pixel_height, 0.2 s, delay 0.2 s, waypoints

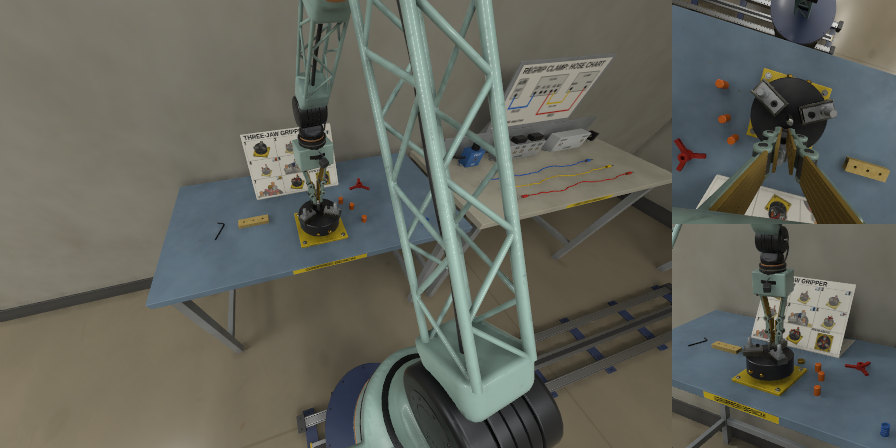R -78 601 691, -1 100 2, -91 0 -41, 11. Camera 745, 0 74 67, 100 0 0

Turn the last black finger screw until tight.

R315198130498530500490
